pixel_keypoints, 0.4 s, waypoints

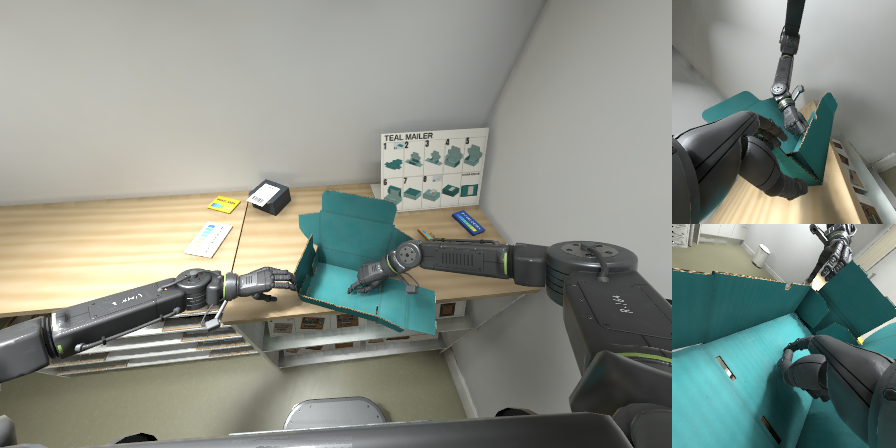R 93 199 687, -3 67 74, -100 -2 -2, 0, tips 28 65 79, 23 93 102, 4 33 54, -9 32 49, -18 31 46. L -138 180 587, 53 45 72, -81 53 26, 55, tips 13 -5 105, 18 -73 105, 4 -73 105, -10 -74 102, -23 -73 92. Base. Head -3 48. Camera 1511, 0 -67 -74

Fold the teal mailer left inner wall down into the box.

R534569508533598507527598507t500500500i506488503m500500500r500501500l500500501 L394576531421605526444586521t500500500i500500500m498495500r500500500l499498499 B500500500 E499500
